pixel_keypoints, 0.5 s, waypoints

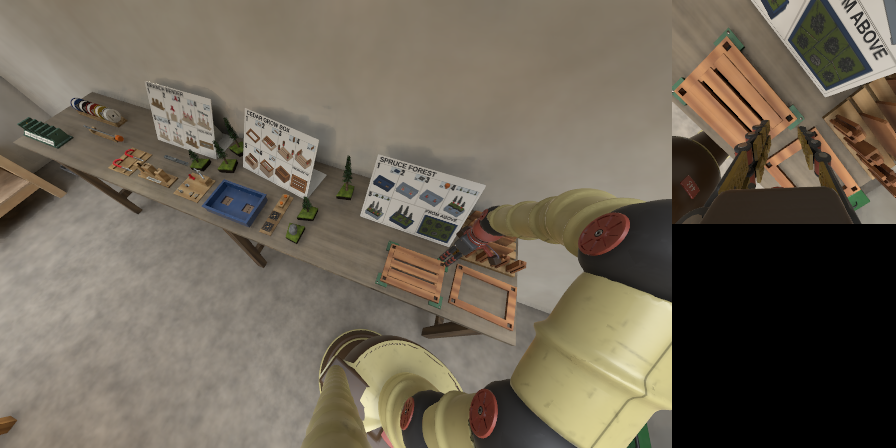R 435 123 845, 0 47 88, 87 -44 24, 44. Base. Camera 928, 0 -48 -88

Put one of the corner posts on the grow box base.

R676513486645531501663537474 B500500500
